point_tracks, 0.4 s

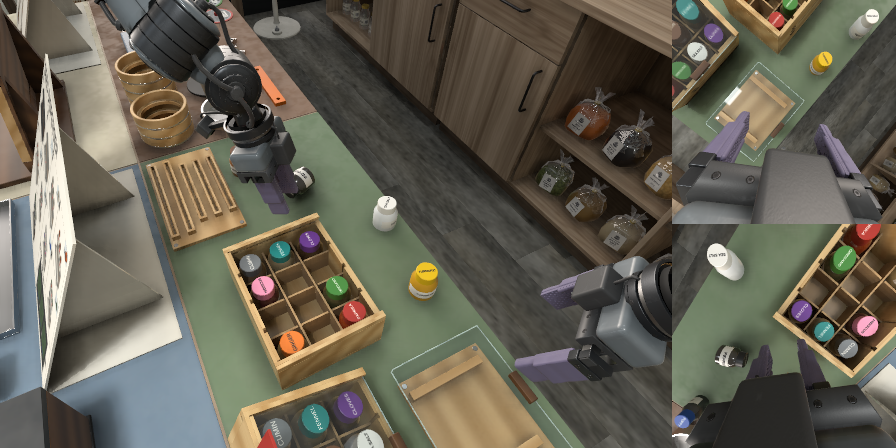R -85 -45 687, 24 67 70, -24 75 -62, 38. L 239 123 483, -37 40 84, 54 -64 54, 94. Base. Camera 1415, 1 -64 -77
0: (254.6, 135.4, 0.603)
1: (288.0, 183.3, 0.705)
2: (276.9, 208.4, 0.669)
10: (648.8, 305.4, 0.383)
11: (557.4, 293.7, 0.514)
12: (530.2, 372.0, 0.452)
base: (0.000, 0.000, 0.000)

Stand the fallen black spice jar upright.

0: (249.1, 129.6, 0.613)
1: (285.0, 172.2, 0.719)
2: (283.2, 197.1, 0.682)
10: (648.5, 305.3, 0.383)
11: (557.2, 293.6, 0.515)
12: (530.1, 371.9, 0.453)
